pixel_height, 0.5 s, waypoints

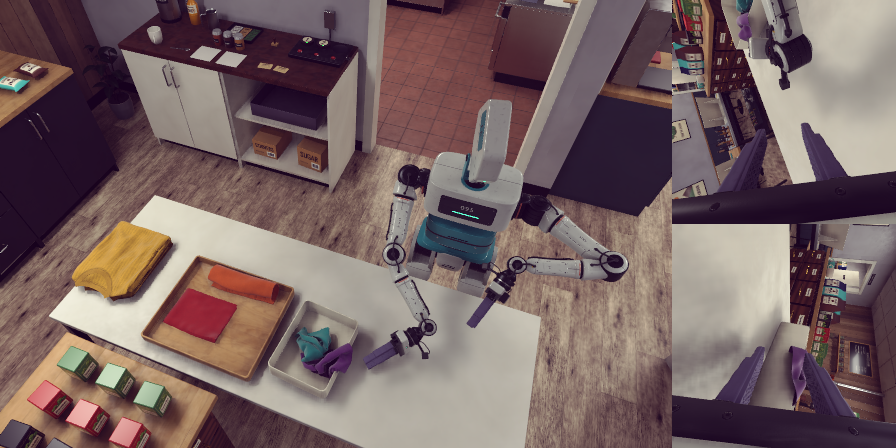R 112 1662 707, -87 23 -43, -20 -97 -11, 57. L 478 1505 785, -58 57 -58, 41 82 41, 51. Base. Camera 1721, 0 77 64, 100 1 0

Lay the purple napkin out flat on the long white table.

R367362060500500500500 L471322217 B500500474
